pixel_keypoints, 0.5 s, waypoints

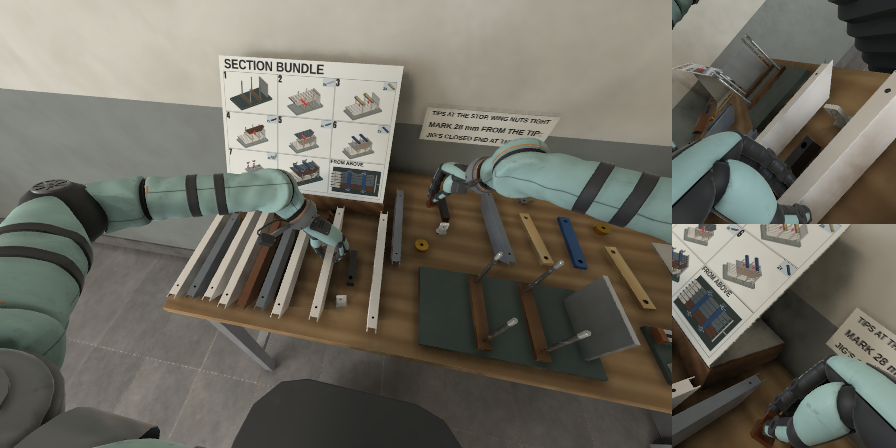R 222 -64 601, -23 57 79, -11 -82 56, 0, tips 12 33 105, 18 45 106, 3 46 105. L -12 72 596, 6 63 78, -97 -14 18, 15, tips 13 -23 105, 18 -49 104, 4 -50 104. Base. Head 12 46. Camera 549, -2 -62 -78

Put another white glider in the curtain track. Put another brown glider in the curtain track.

R674362293628446329626430340t503511496i499492497m500497499 L493497497492545496502549499t500488497i499503500m500501500 B500500500 E501500
